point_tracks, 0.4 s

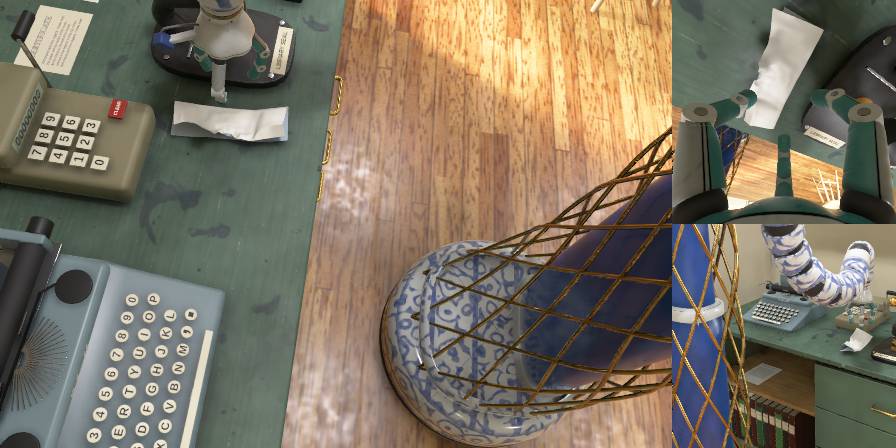R -178 -240 939, -12 42 90, 11 -90 43, 70, tips 0 -43 147, 37 22 147, -37 21 147. Camera 1664, 12 -41 -90
0: (222.4, 23.9, 0.831)
1: (221.2, 99.0, 0.919)
2: (231.9, 56.2, 0.958)
3: (0.000, -0.043, 0.147)
4: (0.037, 0.022, 0.147)
5: (-0.037, 0.021, 0.147)

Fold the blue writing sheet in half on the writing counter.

0: (223.2, 30.3, 0.838)
1: (218.0, 122.1, 0.911)
2: (235.0, 46.2, 0.981)
3: (0.000, -0.080, 0.147)
4: (0.068, 0.039, 0.147)
5: (-0.068, 0.039, 0.147)
